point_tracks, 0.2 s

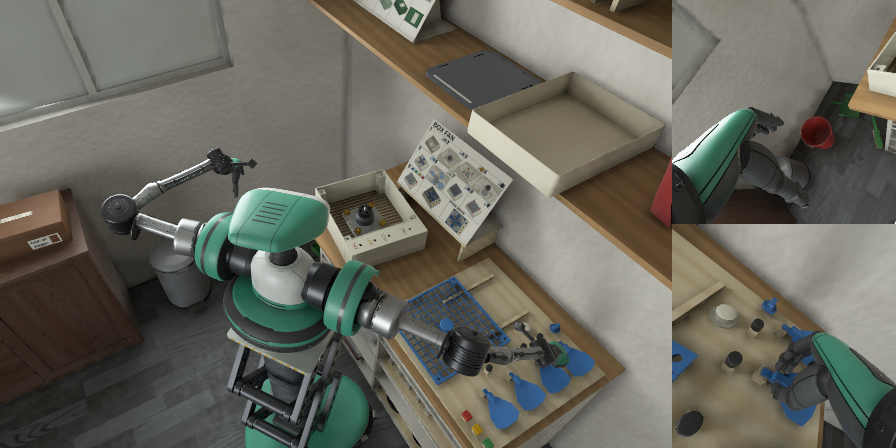R 669 444 1532, 0 66 75, 87 -37 32, 20, tips 15 30 124, 23 63 125, 7 66 125, -10 40 66, -21 39 60. L -354 -148 1716, 0 67 75, -2 75 -67, 96, tips 15 12 123, 21 -106 124, 4 -106 125, -13 -107 122, -28 -104 102. Base. Camera 2271, -1 -67 -74
0: (554.8, 342.8, 1.442)
1: (537.5, 363.1, 1.526)
2: (546.5, 357.4, 1.538)
3: (0.015, 0.030, 0.124)
4: (0.023, 0.063, 0.125)
5: (0.007, 0.066, 0.125)
6: (-0.010, 0.040, 0.066)
7: (-0.021, 0.039, 0.060)
10: (231.7, 156.7, 1.626)
11: (234.7, 193.5, 1.677)
12: (239.7, 171.4, 1.755)
13: (0.015, 0.012, 0.123)
14: (0.021, -0.106, 0.124)
15: (0.004, -0.106, 0.125)
16: (-0.013, -0.107, 0.122)
17: (-0.028, -0.104, 0.102)
base: (0.000, 0.000, 0.000)

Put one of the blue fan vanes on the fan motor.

0: (554.8, 343.0, 1.442)
1: (538.2, 362.8, 1.527)
2: (545.8, 358.0, 1.538)
3: (0.015, 0.034, 0.124)
4: (0.023, 0.058, 0.125)
5: (0.006, 0.065, 0.125)
6: (-0.011, 0.040, 0.066)
